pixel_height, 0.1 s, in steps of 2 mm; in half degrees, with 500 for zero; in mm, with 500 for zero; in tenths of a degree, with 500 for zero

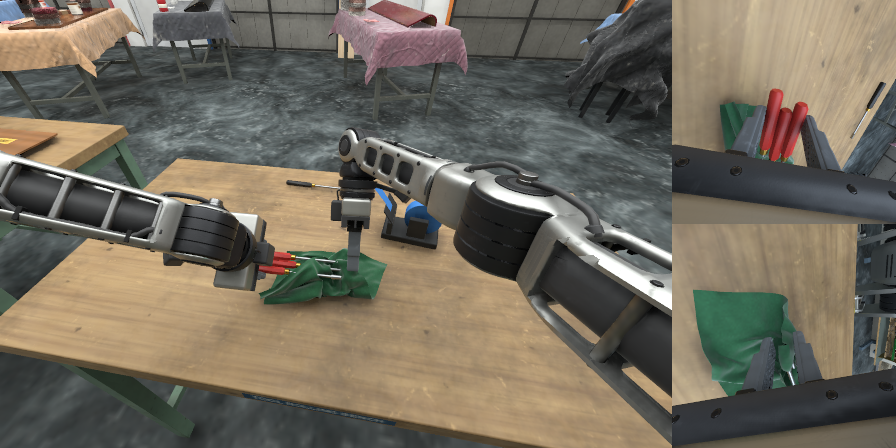R 32 413 343, -5 83 -55, -8 -56 -83, 22. L -139 407 340, 5 85 53, 11 -53 84, 41. Base. Camera 1325, 0 68 73, 100 0 0

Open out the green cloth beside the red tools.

R352261456500500500496 L260260459500500500493 B500500500
